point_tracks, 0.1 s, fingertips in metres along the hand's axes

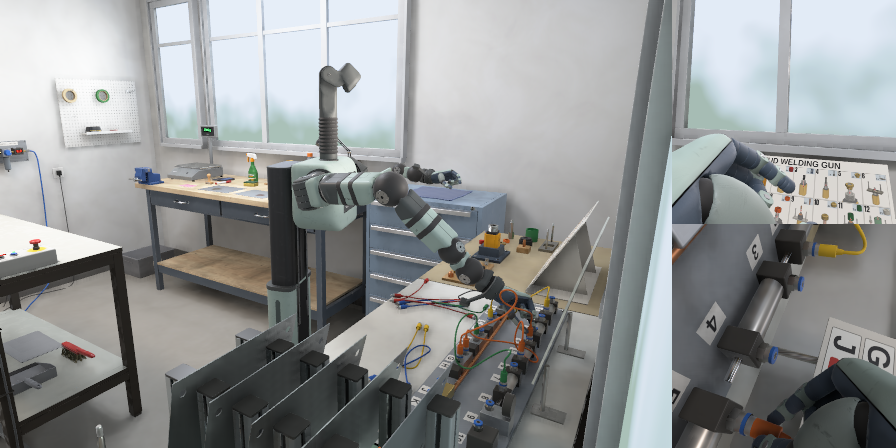R 485 263 1172, 29 83 -47, 93 -13 35, 4, tips 13 27 104, 13 50 106, 5 38 52, -9 36 46. L 473 -158 1856, 30 62 -73, -88 47 3, 17, tips 13 -19 105, 13 -60 105, 6 -37 62, -8 -34 55. Base. Camera 632, -1 -97 -25
0: (505.8, 284.8, 1.228)
1: (524.3, 328.5, 1.167)
2: (531.8, 326.5, 1.176)
3 thumb: (0.013, 0.027, 0.104)
4 index: (0.013, 0.050, 0.106)
5 middle: (0.005, 0.038, 0.052)
6 ring: (-0.009, 0.036, 0.046)
10: (439.8, 167.3, 1.944)
11: (449.6, 185.5, 1.857)
12: (457.8, 181.2, 1.856)
13 thumb: (0.013, -0.019, 0.105)
14 index: (0.013, -0.060, 0.105)
15 middle: (0.006, -0.037, 0.062)
16 ring: (-0.008, -0.034, 0.055)
base: (0.000, 0.000, 0.000)

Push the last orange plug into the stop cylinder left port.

0: (504.1, 282.1, 1.232)
1: (522.4, 325.5, 1.172)
2: (529.7, 323.6, 1.180)
3 thumb: (0.014, 0.028, 0.104)
10: (439.8, 167.4, 1.943)
11: (449.7, 185.6, 1.857)
12: (458.0, 181.2, 1.855)
14 index: (0.013, -0.061, 0.105)
